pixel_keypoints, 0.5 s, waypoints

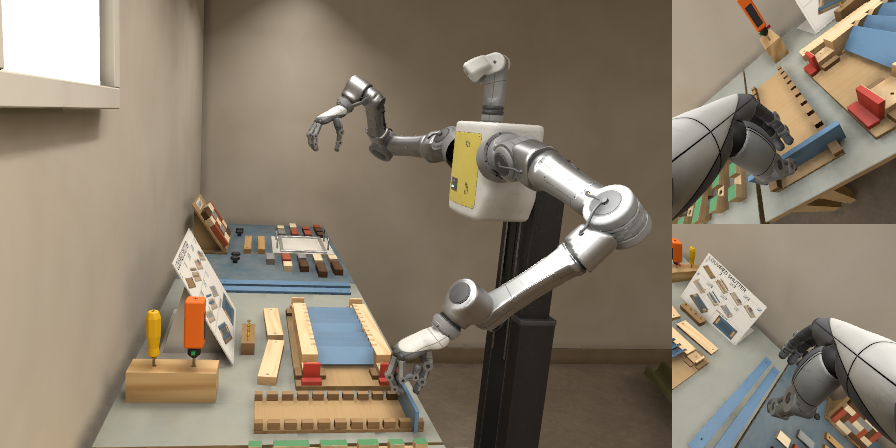R -33 -265 1986, -6 98 18, -94 0 -34, 62, tips 12 12 134, 25 90 136, 6 89 136, -11 90 131. L 157 354 1251, -6 98 19, 99 4 14, 20, tips 16 -32 134, 25 -69 135, 7 -69 136, -11 -43 71. Base. Camera 1475, 6 -98 -18

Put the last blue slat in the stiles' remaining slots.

R492331500502385501477383499t500500500i500500500r500500500 L576672503578749503563749503t500500500i500501500r500500500 B500500500
